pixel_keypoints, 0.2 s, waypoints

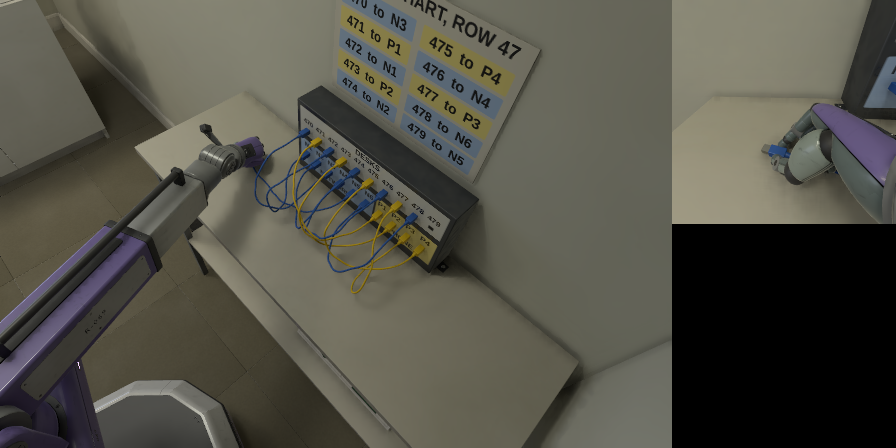R -265 -211 1170, -38 -3 92, 85 -42 34, 0, tips 16 35 121, 16 60 122, 7 32 74, -8 28 67, -16 31 58. Base. Camera 873, 5 -56 -82

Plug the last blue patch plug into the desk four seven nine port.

R415378493t501512496i502487497m500499497r500500497l501500500 B500499500
